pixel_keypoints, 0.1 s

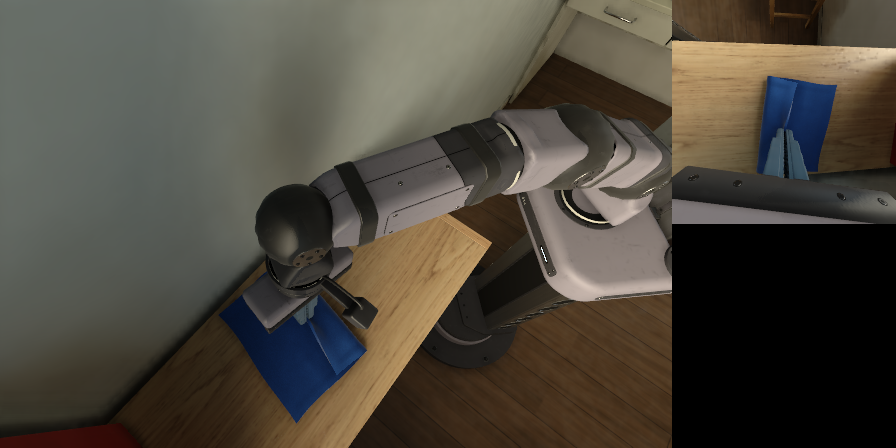R -51 135 548, -6 49 87, -75 55 -37, 3. Camera 1664, -2 -43 -90

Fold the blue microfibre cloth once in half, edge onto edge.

R452609505456646497441663489
